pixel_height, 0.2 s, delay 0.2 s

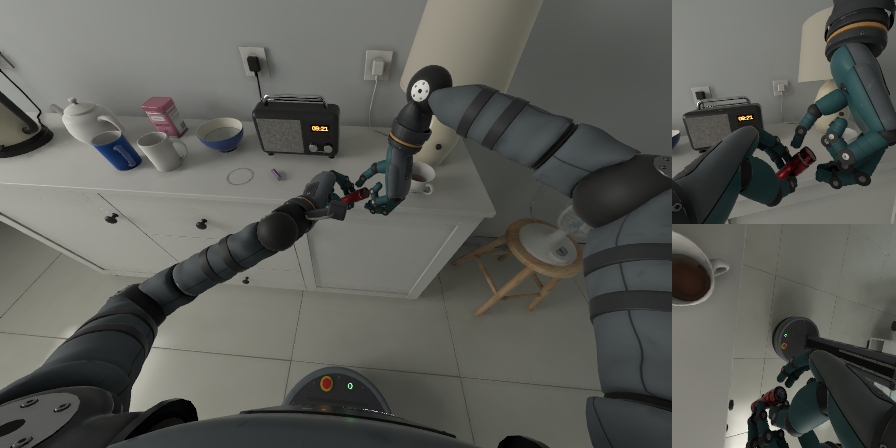R 68 354 356, -66 71 24, 49 65 -58, 35, tips 15 22 124, 24 72 125, 6 72 125, -10 40 66, -22 39 59. L 30 379 369, 60 72 36, 5 41 -91, 16, tips 16 -31 124, 23 -62 126, 6 -61 125, -10 -43 56, -22 -41 51. Camera 468, 0 79 61, 100 0 0

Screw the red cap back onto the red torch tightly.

R365193116567430472500t500500500i500500500m500500500r500500500l501500501 L349195089468532512485t502478492i498512496m500509496r500500500l500500500
